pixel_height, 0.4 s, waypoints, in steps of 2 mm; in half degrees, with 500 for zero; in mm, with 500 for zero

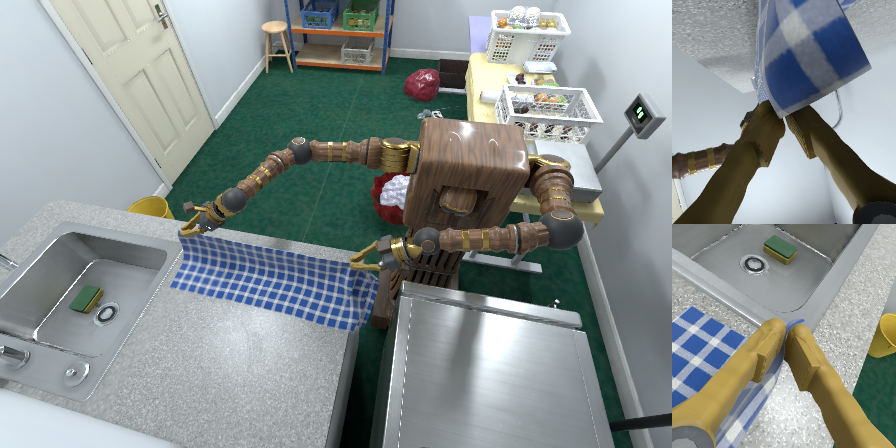R -506 765 571, -86 49 -16, -18 1 98, 2. L 24 760 440, -89 45 -2, 3 0 -100, 2. Camera 1796, -3 79 61, 100 4 0

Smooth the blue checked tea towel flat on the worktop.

R204226479502512486498 L358253482499511486498
